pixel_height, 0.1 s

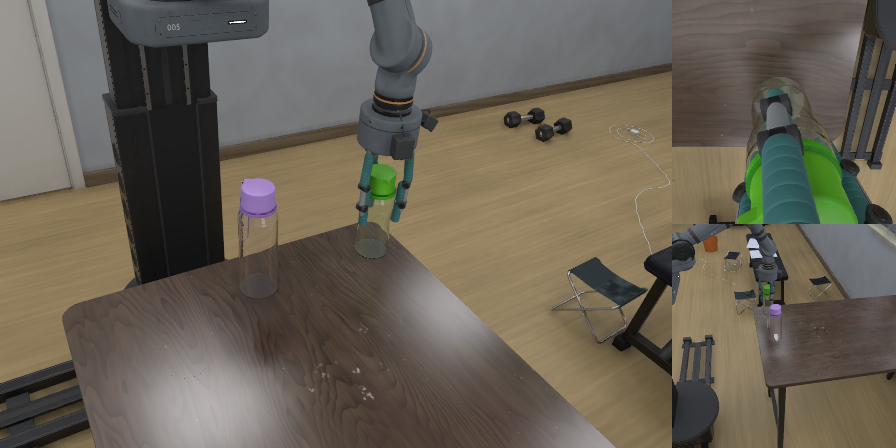R 117 551 823, 0 100 1, -97 0 24, 57. Camera 642, 5 58 81, 100 -8 0

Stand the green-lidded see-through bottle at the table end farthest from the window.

R377202107500500500491
